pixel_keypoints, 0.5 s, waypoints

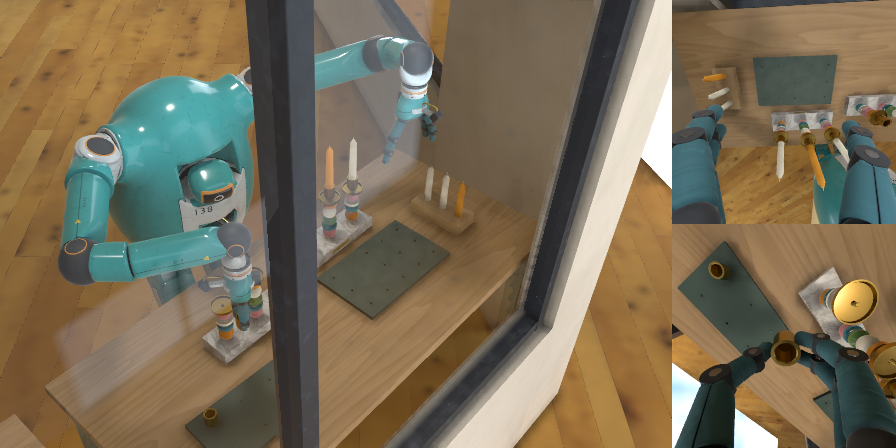R -205 207 1613, -1 75 66, -23 -65 73, 21, tips 0 -19 146, 12 20 147, -12 18 146. L 175 -190 1771, -1 75 67, -74 44 -51, 126, tips 0 75 145, 12 -74 147, -12 -74 147. Base. Camera 1432, 1 -75 -67

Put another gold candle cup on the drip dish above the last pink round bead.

R389551522398612526390602516t500510497i500491497m500493498 L575318500 B500500500
